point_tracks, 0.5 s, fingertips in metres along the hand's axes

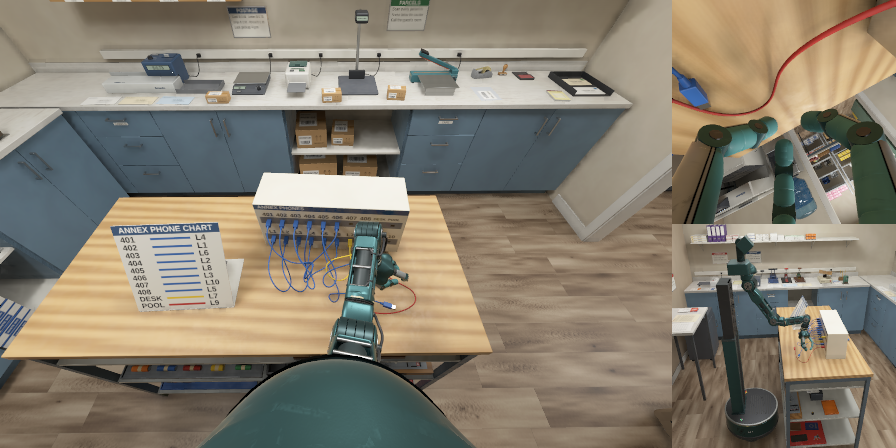R 196 168 830, 67 37 65, 58 -80 -14, 23, tips 0 -16 153, 24 14 153, -14 8 153. Base. Head 0 50. Camera 828, 0 -64 -77
0: (375.4, 266.2, 0.752)
1: (392.7, 281.4, 0.833)
2: (401.1, 270.9, 0.826)
3 thumb: (0.000, -0.016, 0.153)
4 index: (0.024, 0.014, 0.153)
5 middle: (-0.014, 0.008, 0.153)
base: (0.000, 0.000, 0.000)
head: (0.000, 0.872)

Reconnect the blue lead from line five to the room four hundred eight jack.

0: (361.1, 275.9, 0.779)
1: (381.3, 300.2, 0.830)
2: (391.0, 290.9, 0.824)
4 index: (0.023, 0.014, 0.153)
5 middle: (-0.014, 0.008, 0.152)
